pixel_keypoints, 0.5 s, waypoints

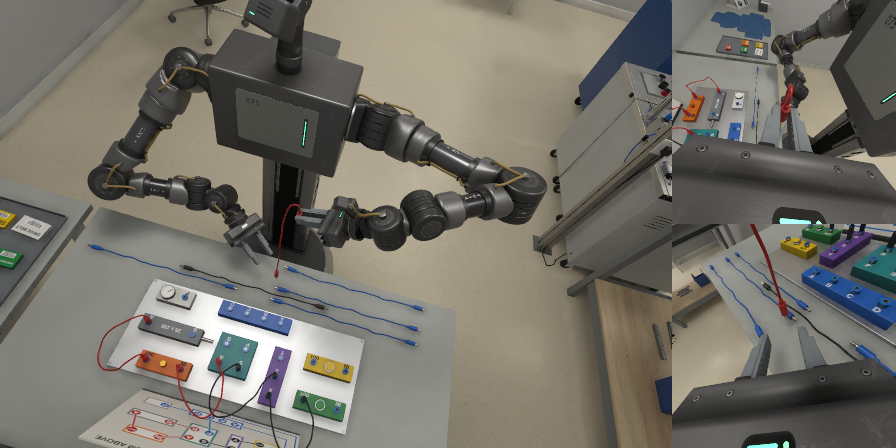R -222 97 1214, 54 82 18, -68 55 -49, 39. L -76 -17 927, -87 -13 47, 40 -73 55, 12. Base. Camera 1986, 16 -54 -83

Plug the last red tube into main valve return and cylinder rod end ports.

R413518484444558484429576484 L512497500468483496464492503 B500500500
